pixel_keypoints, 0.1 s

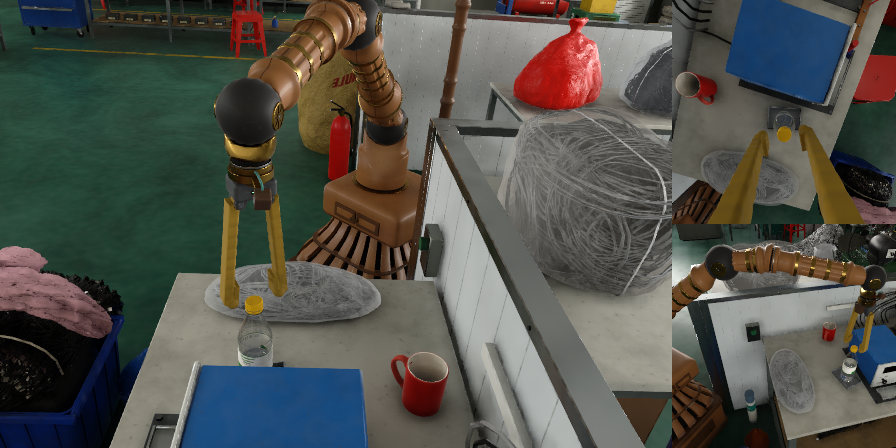R -143 112 937, -6 86 51, -89 19 -41, 62. Camera 1587, 5 -86 -51

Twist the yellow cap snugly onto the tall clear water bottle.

R419474490444557492395573489
